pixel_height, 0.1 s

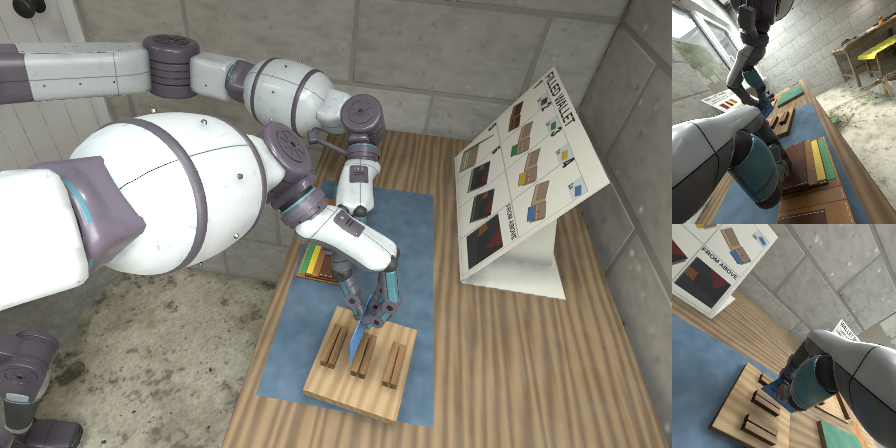R 71 525 392, 11 96 -27, 92 -20 -34, 0, tips 22 51 153, 29 66 155, 6 67 154. L 50 601 586, -4 94 -34, -2 34 94, 0, tips 30 -55 100, 26 -59 153, 8 -54 94. Base. Camera 632, 4 67 74, 100 -5 0

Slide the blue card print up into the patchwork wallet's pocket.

R356300115509513498500t503526489i500481492m501492496 L344249030t500500500i500501500m500500500 B500500500
